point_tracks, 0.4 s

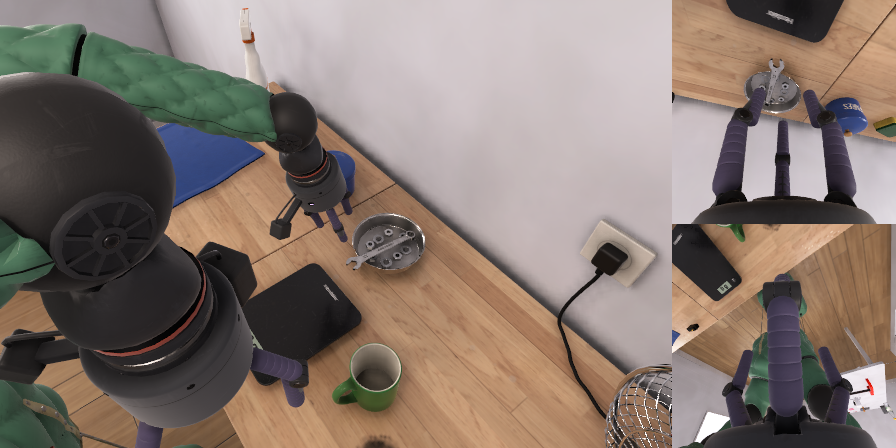R -89 145 340, 4 65 76, 58 60 -55, 102. L 1 -3 756, 26 52 81, -95 -1 31, 51. Camera 738, -4 -65 -76
0: (172.4, 338.0, 0.249)
1: (191.5, 347.9, 0.373)
2: (259.5, 478.5, 0.306)
10: (315.1, 179.7, 0.658)
11: (316.4, 221.0, 0.766)
12: (354.7, 221.3, 0.745)

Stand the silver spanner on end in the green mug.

0: (172.7, 338.0, 0.249)
1: (191.7, 347.9, 0.373)
2: (259.7, 478.4, 0.306)
10: (332.0, 213.8, 0.714)
11: (332.9, 247.5, 0.822)
12: (369.1, 243.7, 0.803)
